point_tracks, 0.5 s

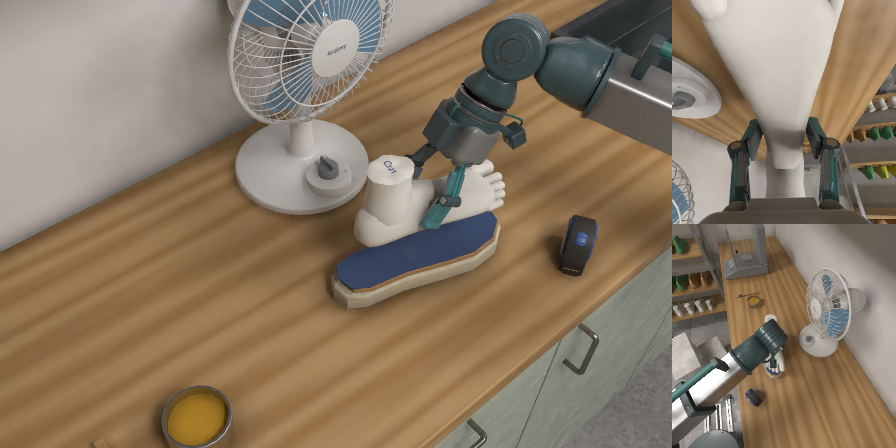R 105 -28 948, -44 76 48, 48 65 -59, 56. Base. Camera 811, 1 -67 -74
0: (465.6, 124.0, 0.890)
1: (400.9, 182.9, 0.970)
2: (433.3, 220.6, 0.925)
base: (0.000, 0.000, 0.000)

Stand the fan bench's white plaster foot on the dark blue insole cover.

0: (453.0, 137.7, 0.893)
1: (392.0, 198.7, 0.969)
2: (418.0, 229.8, 0.932)
